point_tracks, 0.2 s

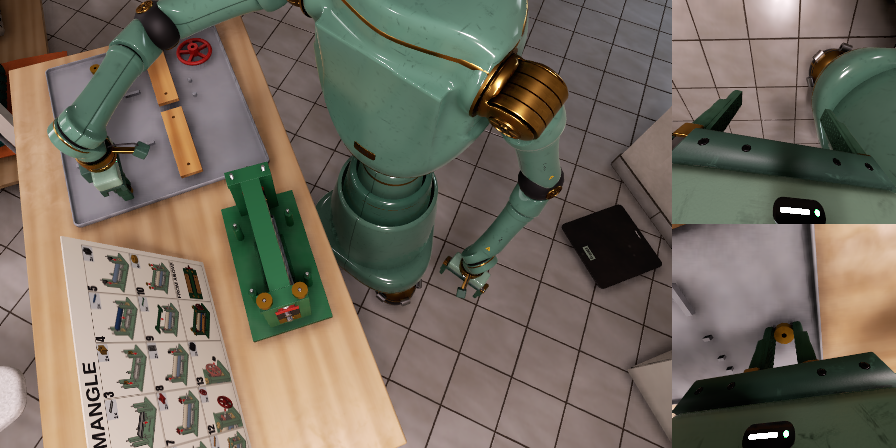R -462 -77 1007, -1 42 91, 38 84 -38, 25. L 377 176 1398, -1 43 90, -77 -58 27, 110. Base. Camera 1765, 1 -42 -91
0: (99.6, 158.2, 0.898)
1: (122.6, 179.7, 1.016)
2: (126.8, 196.4, 0.999)
10: (469.3, 267.5, 1.289)
11: (440.8, 267.9, 1.415)
12: (476.7, 294.0, 1.381)
base: (0.000, 0.000, 0.000)

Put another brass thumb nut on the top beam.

0: (98.6, 157.3, 0.895)
1: (123.0, 183.6, 1.008)
2: (124.8, 191.0, 1.000)
10: (469.3, 267.4, 1.289)
11: (440.8, 267.9, 1.415)
12: (476.7, 294.0, 1.381)
